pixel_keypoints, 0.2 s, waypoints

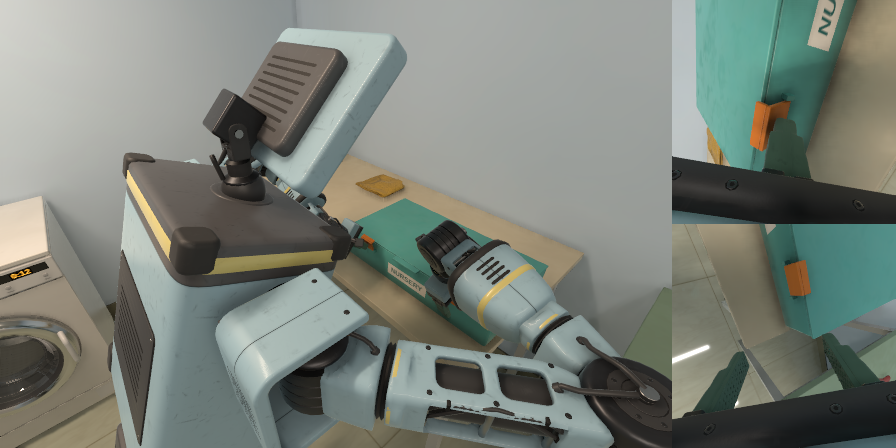R 270 160 730, 39 58 71, 69 -70 20, 80. L 89 69 1067, 63 26 73, -48 87 10, 0. Base. Camera 1547, -2 -84 -55

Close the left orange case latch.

L505515499525534500530522499 B500500500
